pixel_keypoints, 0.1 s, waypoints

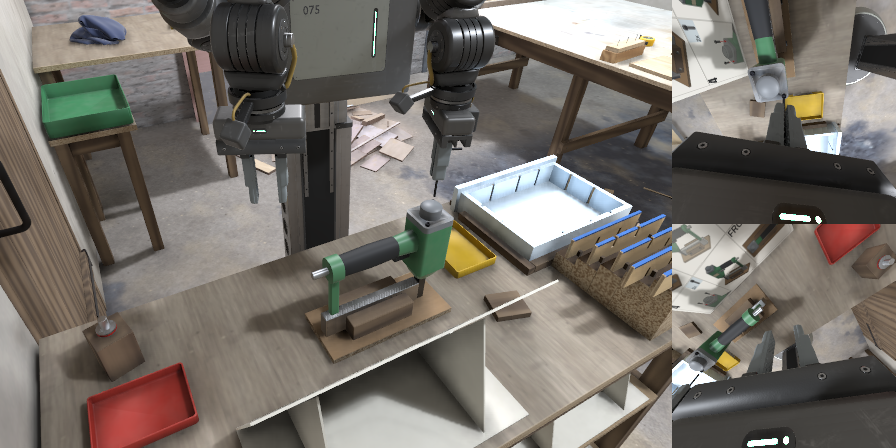R -95 -44 640, 0 79 62, -100 3 -5, 28. L 173 -90 776, -1 79 61, -11 -61 78, 3. Base. Camera 687, 1 -79 -61

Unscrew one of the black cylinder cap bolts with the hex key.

R423332500449451500415453500 L613311491601409490601417495 B500500499
